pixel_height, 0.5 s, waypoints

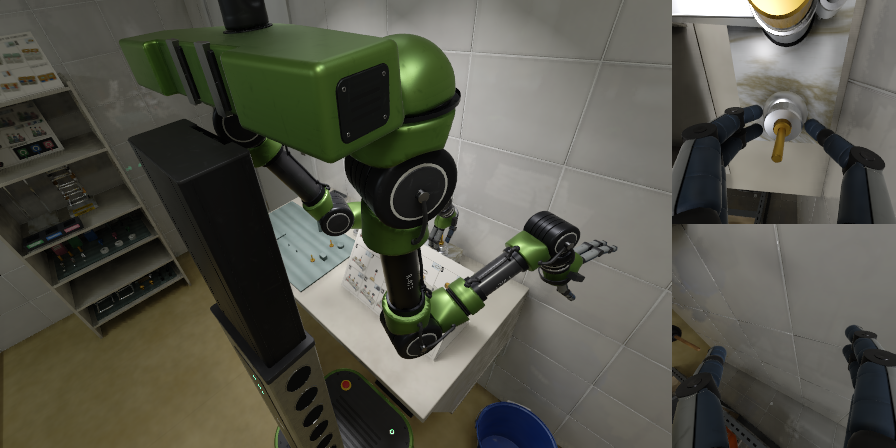R 538 645 542, 82 50 26, 44 -86 28, 126, tips 0 -75 146, 12 74 147, -12 74 147. L 293 836 893, -7 100 -5, 80 8 59, 46, tips 0 32 145, 12 -31 146, -12 -31 146. Base. Camera 939, -7 61 79, 99 12 0

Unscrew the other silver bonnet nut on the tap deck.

R587271294500500500500t500500500i500500500m500500500 L441242103500500500488t500497500i500507500m500504501 B500500500
